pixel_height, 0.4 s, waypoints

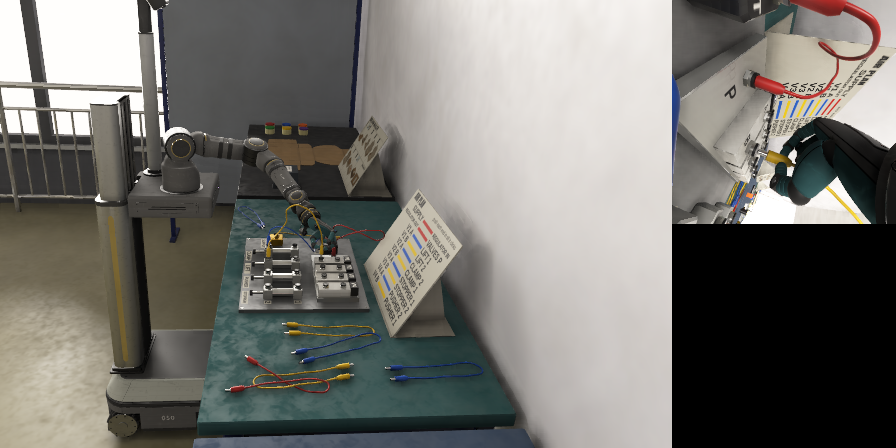R -2 743 1555, -12 46 -88, 97 -14 -20, 1, tips 13 29 90, 16 46 91, 5 38 53. Base. Camera 832, 2 39 92, 100 -6 0

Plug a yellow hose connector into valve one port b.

R321247096500500500501t502506497i500493496m500500500
